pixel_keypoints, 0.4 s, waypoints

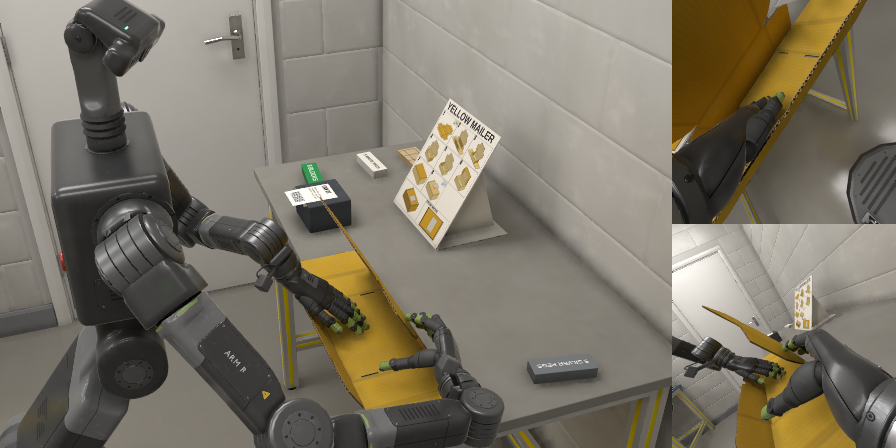R 115 206 1384, -78 -6 62, 49 -68 54, 96, tips 15 -12 123, 21 96 127, 4 106 125, -12 107 122, -28 104 102. L -48 218 1593, -6 85 53, -99 -11 7, 30, tips 56 -104 74, 27 -143 97, 4 -154 102, -18 -145 98, -40 -123 85. Base. Camera 1802, -3 -86 -51

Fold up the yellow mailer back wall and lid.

R619680503551725499569643502t500500500i499500500m500500501r500500500l500501499 L480594504465661503481666504t499500501m501525520r500500500l500500500 B500500500
